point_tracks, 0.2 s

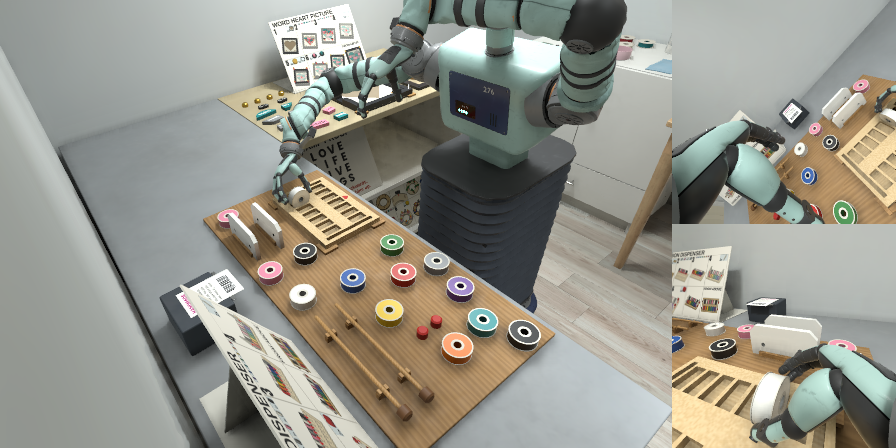R -105 -79 1158, 47 88 -3, -79 41 -45, 61, tips 13 3 105, 20 76 105, 5 77 105. L 92 -244 883, 6 78 62, 80 -41 44, 81, tips 13 10 103, 20 -89 104, 5 -89 105. Base. Camera 704, -6 -78 -62
0: (274.7, 154.3, 1.162)
1: (308.2, 187.8, 1.176)
2: (283.0, 199.3, 1.140)
3: (0.013, 0.003, 0.105)
4: (0.020, 0.076, 0.105)
5: (0.005, 0.077, 0.105)
10: (380.2, 42.3, 0.808)
11: (398.1, 96.6, 0.904)
12: (360.8, 110.7, 0.861)
13: (0.013, 0.010, 0.103)
14: (0.020, -0.089, 0.104)
15: (0.005, -0.089, 0.105)
base: (0.000, 0.000, 0.000)

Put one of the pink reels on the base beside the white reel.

0: (269.5, 144.6, 1.151)
1: (303.3, 178.6, 1.165)
2: (277.5, 189.9, 1.129)
3: (0.013, 0.002, 0.105)
4: (0.020, 0.075, 0.105)
5: (0.005, 0.076, 0.105)
10: (380.2, 42.2, 0.808)
11: (398.2, 96.5, 0.904)
12: (360.9, 110.7, 0.861)
15: (0.006, -0.089, 0.105)
